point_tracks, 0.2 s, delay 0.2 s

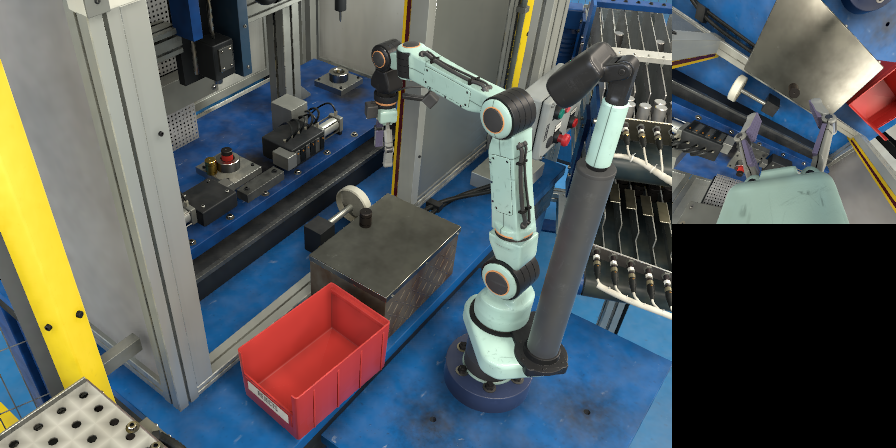R 92 -143 1309, 0 78 63, 18 62 -76, 63. Camera 1017, 0 -78 -63
0: (385.1, 95.2, 1.234)
1: (377.1, 139.1, 1.341)
2: (387.3, 161.7, 1.277)

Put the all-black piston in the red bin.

0: (369.3, 136.4, 1.265)
1: (358.5, 177.2, 1.369)
2: (376.4, 198.7, 1.312)
